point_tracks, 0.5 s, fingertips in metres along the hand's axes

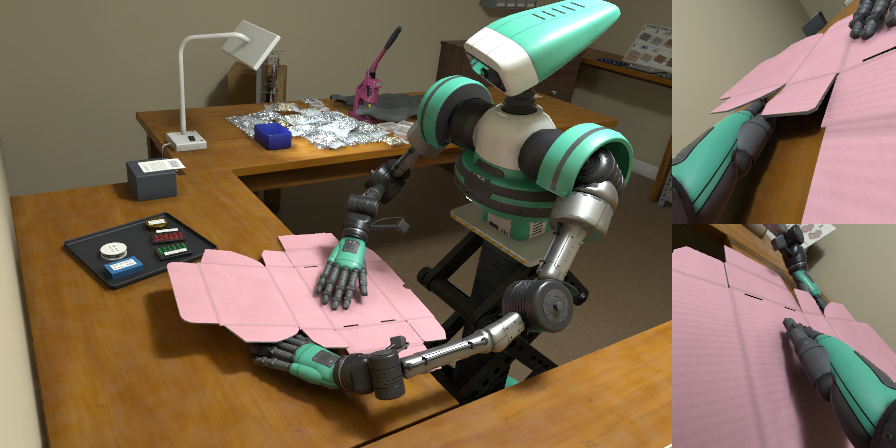R 27 170 1290, -14 96 23, -22 19 -96, 29, tips 55 104 75, 27 141 100, 6 154 102, -18 145 97, -40 123 86. L -70 295 1062, -42 67 61, 72 65 -22, 29, tips 55 -104 75, 26 -142 98, 4 -154 102, -18 -145 97, -40 -123 85. Base. Camera 1525, 8 -89 -46
0: (354.7, 247.6, 1.263)
1: (349.1, 295.4, 1.313)
2: (344.7, 302.3, 1.267)
3 thumb: (0.055, 0.104, 0.075)
4 index: (0.027, 0.141, 0.100)
5 middle: (0.006, 0.154, 0.102)
6 ring: (-0.018, 0.145, 0.097)
7 little: (-0.040, 0.123, 0.086)
10: (324.0, 347.6, 0.989)
11: (306.8, 392.5, 1.057)
12: (287.9, 373.4, 1.068)
13 thumb: (0.055, -0.104, 0.075)
14 index: (0.026, -0.142, 0.098)
15 middle: (0.004, -0.154, 0.102)
16 ring: (-0.018, -0.145, 0.097)
17 little: (-0.040, -0.123, 0.085)
base: (0.000, 0.000, 0.000)

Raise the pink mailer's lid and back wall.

0: (354.1, 258.8, 1.273)
1: (347.8, 306.6, 1.318)
2: (344.0, 311.9, 1.283)
4 index: (0.027, 0.142, 0.098)
5 middle: (0.004, 0.151, 0.104)
6 ring: (-0.017, 0.144, 0.098)
7 little: (-0.040, 0.123, 0.085)
10: (323.9, 347.0, 0.989)
11: (306.5, 391.8, 1.057)
12: (287.9, 372.9, 1.068)
13 thumb: (0.054, -0.105, 0.074)
14 index: (0.027, -0.143, 0.097)
15 middle: (0.004, -0.153, 0.102)
